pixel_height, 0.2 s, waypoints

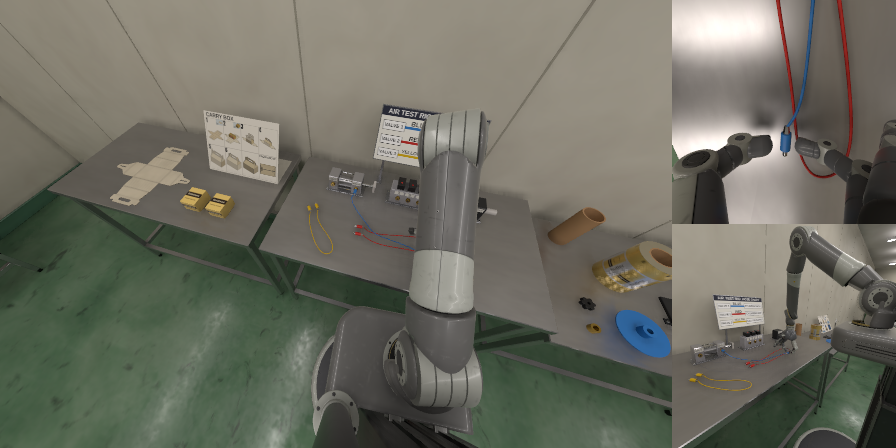R 375 868 426, 0 100 0, 42 0 91, 26, tips 0 -26 158, 30 125 157, 0 23 160, -30 125 157. Base. Camera 888, 0 83 56, 100 0 0

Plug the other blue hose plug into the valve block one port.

R422255010500502500501t500500500i500499500m500501500r500499501 B500500500
